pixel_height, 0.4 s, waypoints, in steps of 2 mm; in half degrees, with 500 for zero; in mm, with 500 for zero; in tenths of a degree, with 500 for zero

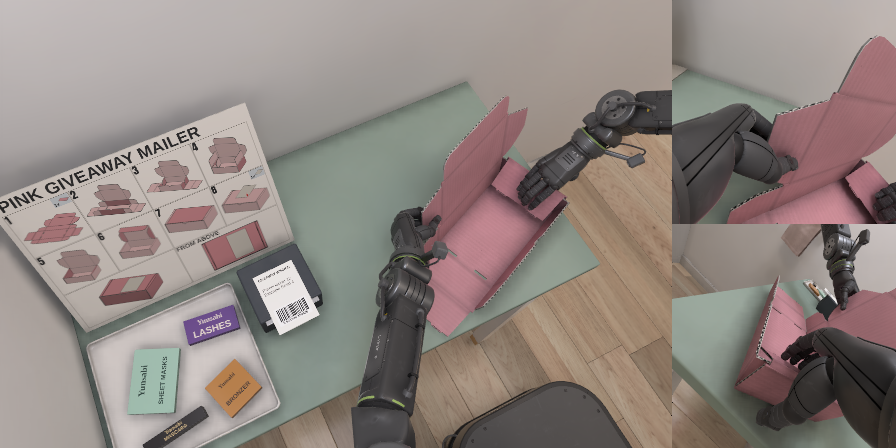R 408 918 478, -11 99 -8, -82 -14 -56, 65, tips 13 2 104, 17 78 105, 3 82 105, -11 81 102, -23 81 90. L 171 847 399, 72 45 53, 63 -11 -77, 0, tips 13 -33 104, 18 -42 105, 3 -41 105, -10 -39 102, -24 -40 92. Base. Camera 1738, 0 91 41, 100 0 0

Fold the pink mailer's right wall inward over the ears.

R534190409501489498494t500508500i500501500m500500500r500500500l500493502 L432216446500500500500t502465478i497521488m502511493r502506497l500500500 B500500500
